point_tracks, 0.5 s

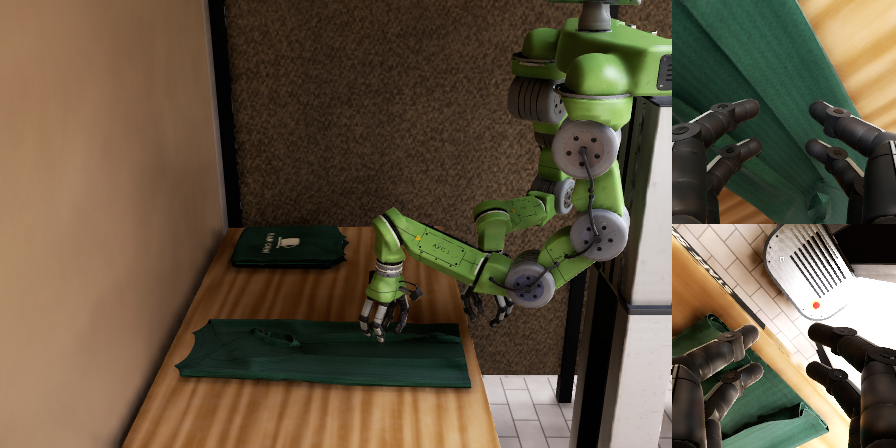R 368 223 1702, 3 93 37, 76 22 -61, 38, tips 18 -27 147, 18 27 147, -18 27 147, -18 -27 147. L 108 244 1598, -5 92 38, -68 25 -69, 39, tips 18 27 147, 18 -27 146, -18 -27 147, -18 27 147. Base. Camera 1731, -3 -93 -37
0: (488.1, 270.0, 1.657)
1: (475.1, 310.9, 1.720)
2: (496.4, 318.0, 1.684)
3: (0.018, -0.027, 0.147)
4: (0.018, 0.027, 0.147)
5: (-0.018, 0.027, 0.147)
6: (-0.018, -0.027, 0.147)
10: (386.4, 282.7, 1.553)
11: (374.1, 333.9, 1.578)
12: (390.2, 324.9, 1.618)
13: (0.018, 0.027, 0.147)
14: (0.018, -0.027, 0.146)
15: (-0.018, -0.027, 0.147)
16: (-0.018, 0.027, 0.147)
base: (0.000, 0.000, 0.000)

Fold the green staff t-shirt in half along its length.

0: (474.1, 264.3, 1.670)
1: (460.0, 306.1, 1.727)
2: (483.2, 310.8, 1.703)
10: (412.4, 286.5, 1.534)
11: (398.4, 336.7, 1.566)
12: (419.7, 330.3, 1.593)
14: (0.018, -0.027, 0.147)
